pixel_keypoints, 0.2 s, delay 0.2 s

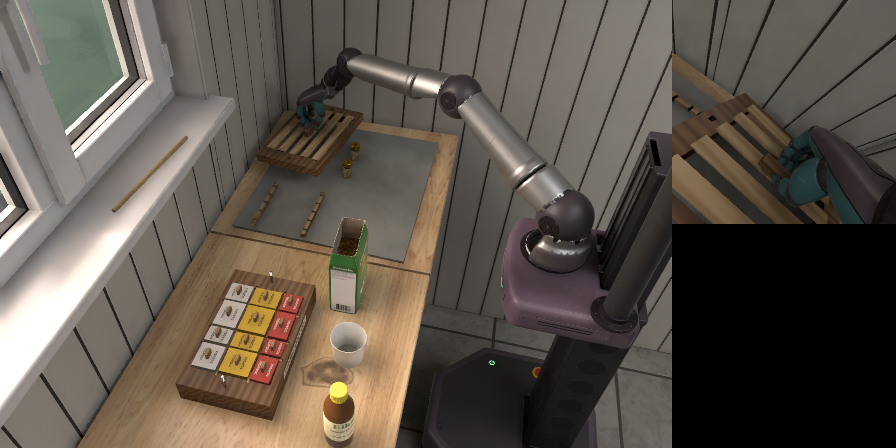R -72 -288 1671, 1 73 69, -96 -19 21, 10, tips 17 34 124, 20 60 125, 4 58 125, -12 56 121, -28 56 109. Base. Camera 1052, -1 -72 -69

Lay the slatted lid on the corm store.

R473295496477351497470349496t499522491i500486494m500495497r500498500l500500499 B500500500
